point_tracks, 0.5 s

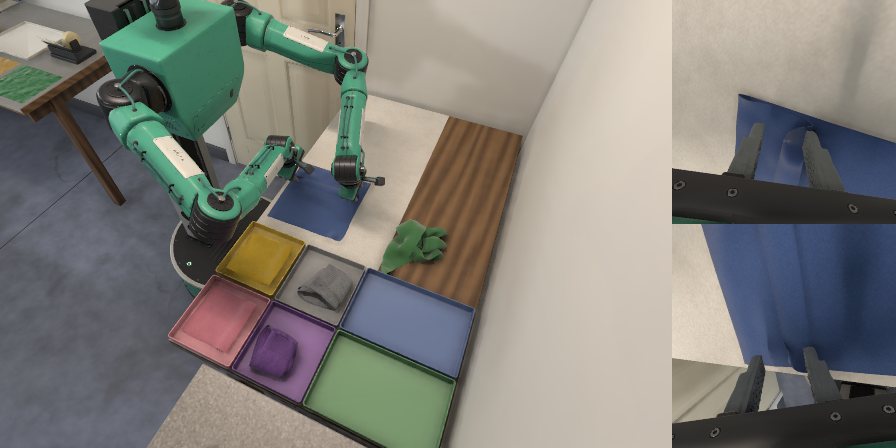R -131 -179 1376, 18 23 96, -38 91 -15, 40. L 70 -107 1321, 19 23 95, -38 91 -15, 40. Base. Camera 1013, 0 -61 -79
0: (287.1, 158.2, 1.262)
1: (300.8, 163.9, 1.381)
2: (294.0, 179.4, 1.372)
10: (350.6, 178.8, 1.206)
11: (352.7, 199.1, 1.316)
12: (359.4, 182.9, 1.325)
base: (0.000, 0.000, 0.000)

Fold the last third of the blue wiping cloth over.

0: (293.1, 148.4, 1.280)
1: (302.1, 165.5, 1.397)
2: (292.7, 179.8, 1.364)
10: (356.1, 167.8, 1.223)
11: (351.7, 199.3, 1.307)
12: (360.0, 184.0, 1.340)
